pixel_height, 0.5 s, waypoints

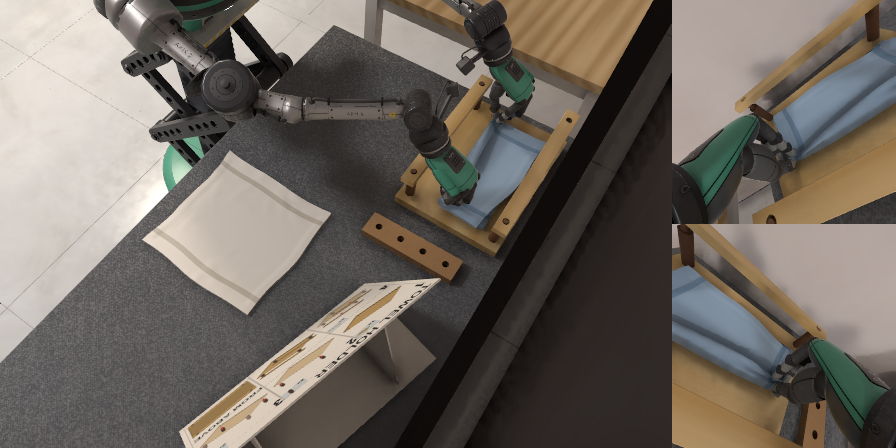R 225 1017 674, -4 100 3, 82 5 -57, 1, tips 15 36 126, 25 50 126, 7 53 126, -10 43 56, -22 42 51. L 351 1018 876, -5 100 4, -82 -6 57, 0, tips 15 -35 125, 25 -50 126, 6 -49 125, -10 -43 56, -22 -42 51. Base. Camera 1077, 0 86 51, 100 0 0

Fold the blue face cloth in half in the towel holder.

R447189066496500494499t501517495i498494498m499493497r500500500l500500500 L499111066495500494500t501486495i498507497m500504498r500500500l500500500 B500500500
